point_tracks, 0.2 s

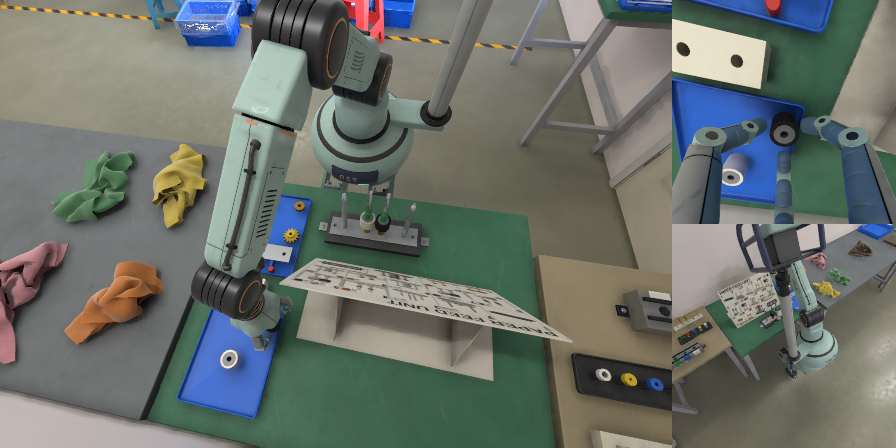R -146 209 666, 3 48 88, 88 41 -26, 44, tips 0 -30 147, 26 15 147, -26 15 146. Base. Camera 1484, -3 -48 -88
0: (251.8, 306.8, 0.560)
1: (254.8, 312.9, 0.674)
2: (279.3, 327.5, 0.658)
3: (0.000, -0.030, 0.147)
4: (0.026, 0.015, 0.147)
5: (-0.026, 0.015, 0.146)
base: (0.000, 0.000, 0.000)

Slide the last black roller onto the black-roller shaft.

0: (254.2, 308.0, 0.571)
1: (256.6, 313.8, 0.685)
2: (280.8, 328.2, 0.669)
